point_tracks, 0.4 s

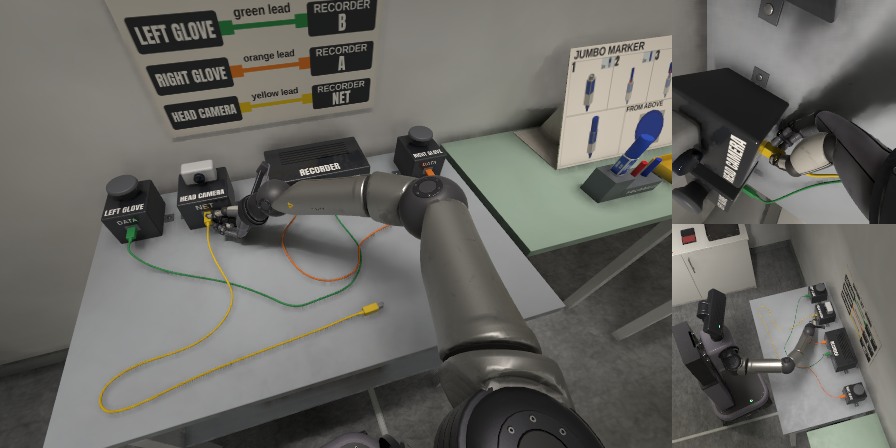R -275 -14 698, -98 -8 17, 9 61 78, 7, tips 9 29 104, 20 47 104, 5 50 107, -8 36 46. Base. Head -26 50. Camera 570, 0 -65 -76
0: (262.8, 221.4, 0.677)
1: (210.2, 213.1, 0.687)
2: (215.0, 220.8, 0.709)
3: (0.009, 0.029, 0.104)
4: (0.020, 0.047, 0.104)
5: (0.005, 0.050, 0.107)
6: (-0.008, 0.036, 0.046)
base: (0.000, 0.000, 0.000)
head: (-0.459, 0.867)

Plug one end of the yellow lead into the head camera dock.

0: (269.0, 222.0, 0.671)
1: (214.9, 212.3, 0.677)
2: (221.1, 222.7, 0.706)
3: (0.009, 0.022, 0.104)
4: (0.019, 0.054, 0.105)
5: (0.004, 0.057, 0.106)
6: (-0.008, 0.036, 0.047)
